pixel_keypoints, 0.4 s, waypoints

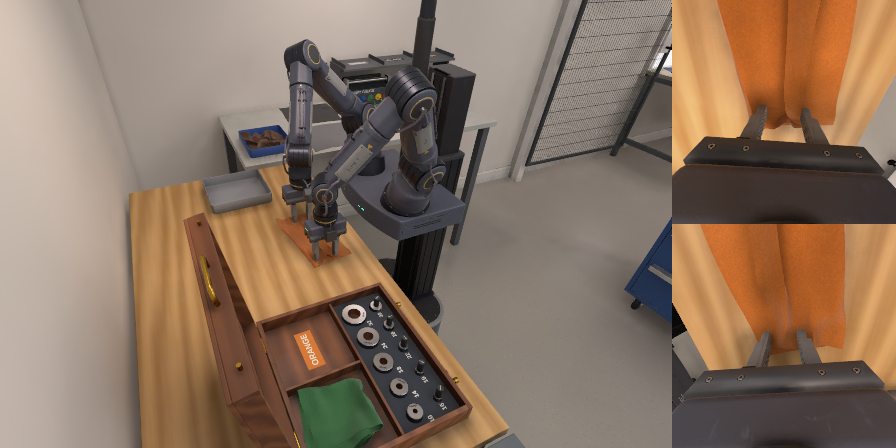R -114 -24 1293, -3 80 60, -91 23 -35, 37. L -31 86 1149, -1 80 60, 91 -24 34, 49. Base. Camera 772, 2 -80 -60

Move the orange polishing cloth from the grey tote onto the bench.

R464443501474485502456492500 L490494502502537504478548501 B500500500
